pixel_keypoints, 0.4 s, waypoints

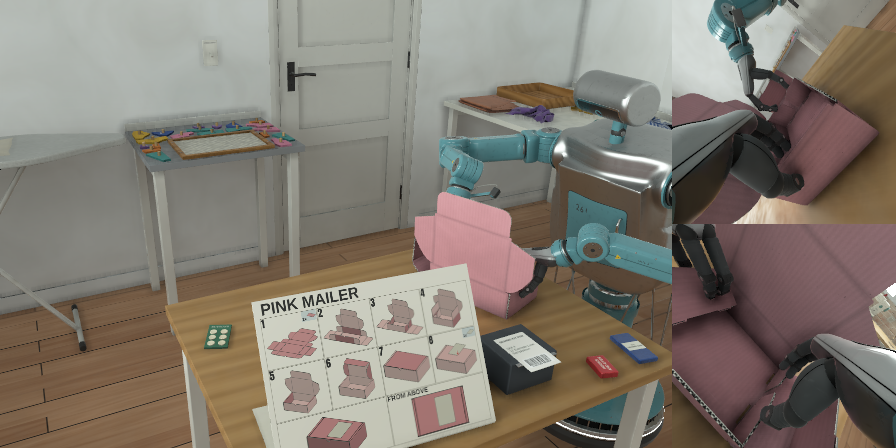R 309 70 1625, 4 90 44, -59 38 -72, 56, tips 15 11 124, 21 84 125, 4 79 124. L 436 153 1479, -38 86 35, 69 51 -51, 37, tips 15 -21 124, 21 -73 125, 4 -72 125. Base. Camera 801, 1 -91 -41

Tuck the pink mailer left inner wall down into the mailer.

R614481502619532504606551501t500499500i500500500m500505501 L696530513687604500663586505t500501500i501500500m500499500 B500500500
